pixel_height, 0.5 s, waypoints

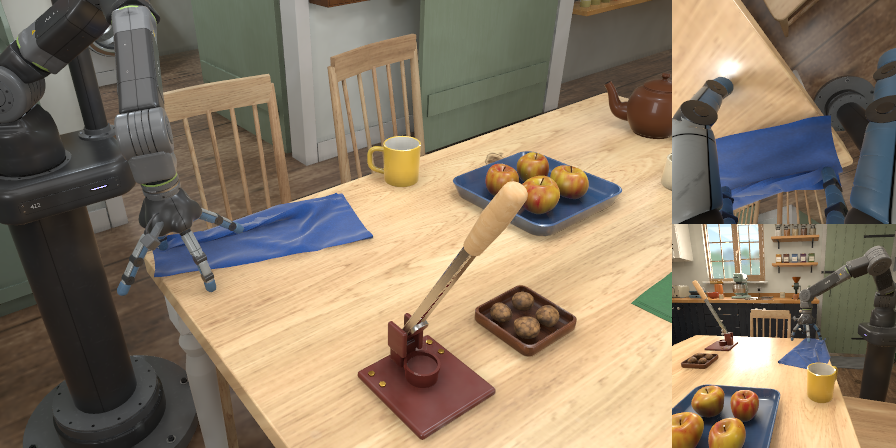R -286 590 867, 7 100 6, -65 0 76, 150, tips 0 -82 147, 114 0 129, 0 87 146, -114 0 129. Camera 603, -2 51 86, 100 4 0

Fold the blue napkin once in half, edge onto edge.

R183260016495501496492t500504500i500500500m500493501r499500500
